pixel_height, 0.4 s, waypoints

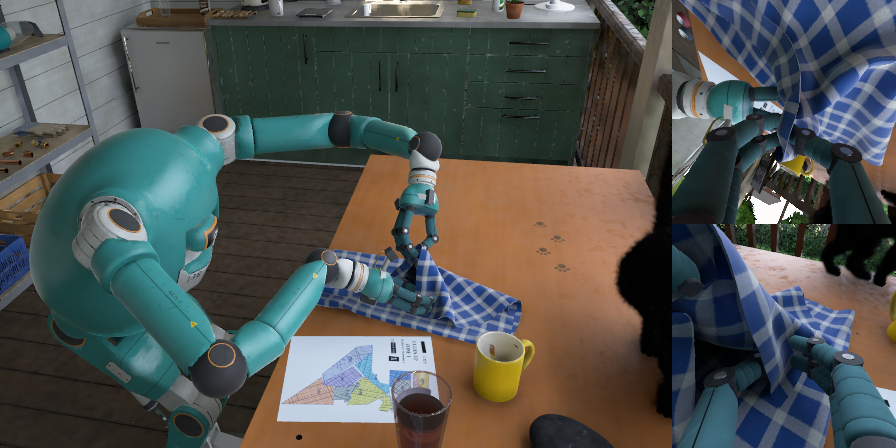R 156 751 966, 89 44 8, 15 -14 -98, 9, tips 0 -13 145, 12 14 146, -12 14 146. L 138 677 1030, -16 74 -66, 86 43 28, 0, tips 0 7 141, 12 -10 144, -12 -7 144. Camera 783, -2 50 86, 100 4 0

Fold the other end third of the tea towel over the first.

R424298033500500500491t500504501i500494500m500494500 Lt500480488i500518491m500515492
